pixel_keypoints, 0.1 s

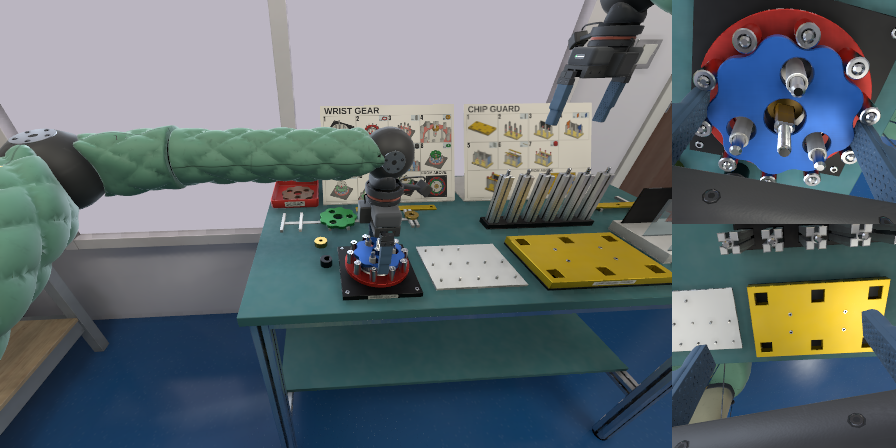R 493 -218 568, 0 84 54, 97 -13 19, 110. L 88 55 587, 0 84 55, 6 55 -84, 104. Base. Camera 425, 0 -84 -54

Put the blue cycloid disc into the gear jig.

R769236500 L546465505546566515536517496 B500500500
